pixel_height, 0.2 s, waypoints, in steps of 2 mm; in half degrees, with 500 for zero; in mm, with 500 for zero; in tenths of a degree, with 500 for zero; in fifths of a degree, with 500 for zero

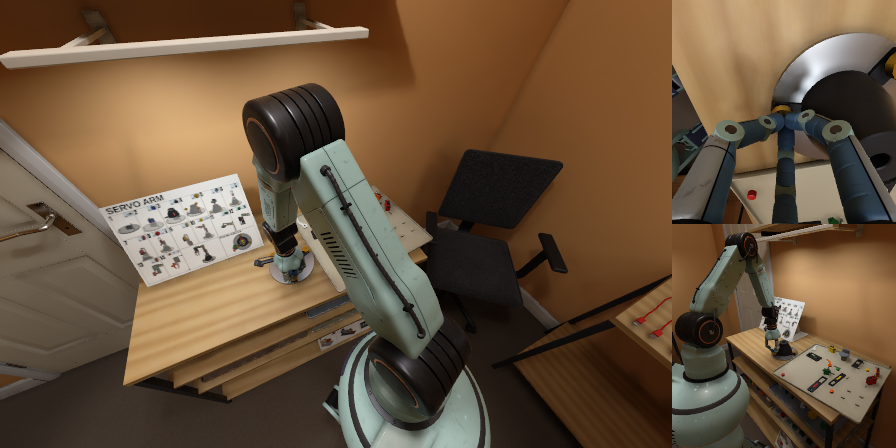R -153 706 397, -1 100 1, 21 -1 98, 2, tips 0 -8 146, 8 4 146, -7 7 146. Base. Head -48 48. Camera 1553, 0 74 67, 100 0 0

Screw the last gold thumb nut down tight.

R292273425500459499504t500496502i500502501m497498501 B500500500
